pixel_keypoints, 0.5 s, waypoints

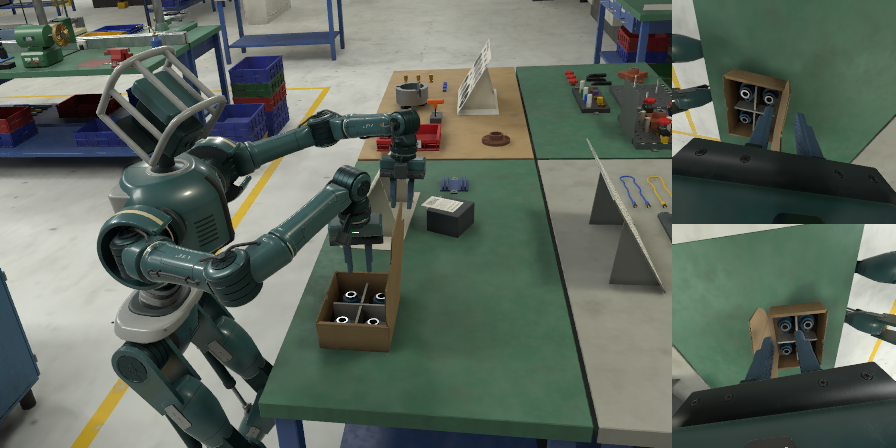R 51 90 1383, 10 82 57, -99 5 11, 30. L 168 -53 1647, 0 94 35, 98 8 -21, 30. Base. Camera 986, -8 -88 -46

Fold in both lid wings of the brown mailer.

R545496496558564496535562500 L566400500 B500500500
